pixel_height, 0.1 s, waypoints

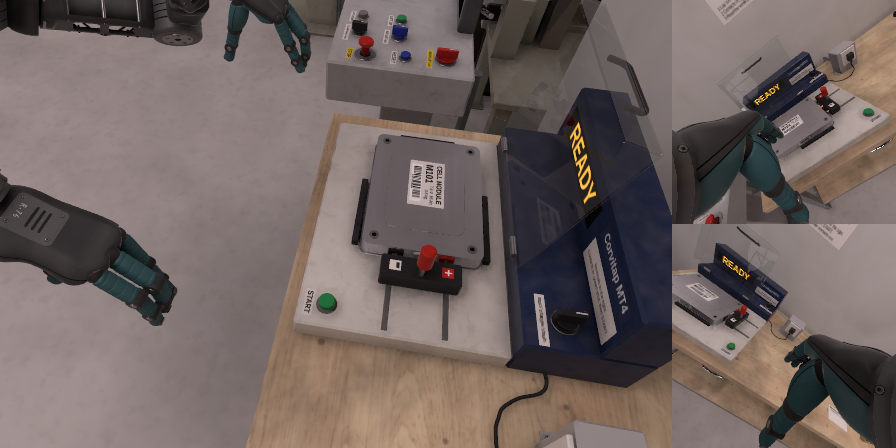R -215 424 241, 0 100 0, 99 0 -16, 96, tips 15 -12 123, 21 106 124, 4 106 125, -13 107 122. L -97 436 665, 0 100 0, -99 0 16, 96, tips 15 12 123, 21 -106 124, 4 -106 125, -13 -107 122. Base. Camera 710, 3 79 61, 100 -4 0

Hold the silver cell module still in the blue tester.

hold
